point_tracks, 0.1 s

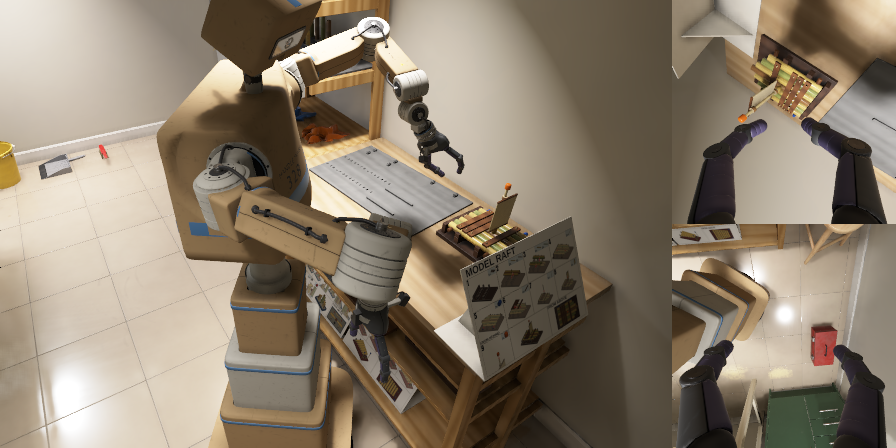R 69 275 977, -2 83 55, 42 51 -75, 119, tips 0 -68 146, 0 67 147. L 342 -158 1377, 56 64 53, -74 10 66, 40, tips 0 29 146, 0 -28 147. Base. Camera 1010, 1 -80 -60
0: (370.9, 310.7, 0.911)
1: (352.5, 329.6, 1.029)
2: (383.7, 376.4, 0.925)
3: (0.000, -0.068, 0.146)
4: (0.000, 0.067, 0.147)
10: (430.9, 141.3, 1.313)
11: (439.9, 172.1, 1.397)
12: (457.9, 168.7, 1.357)
13: (0.000, 0.029, 0.146)
14: (0.000, -0.028, 0.147)
base: (0.000, 0.000, 0.000)

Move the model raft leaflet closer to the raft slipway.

0: (370.7, 310.7, 0.911)
1: (352.4, 329.6, 1.029)
2: (383.5, 376.4, 0.924)
10: (430.7, 141.3, 1.313)
11: (439.7, 172.1, 1.397)
12: (457.8, 168.6, 1.357)
base: (0.017, -0.003, -0.115)
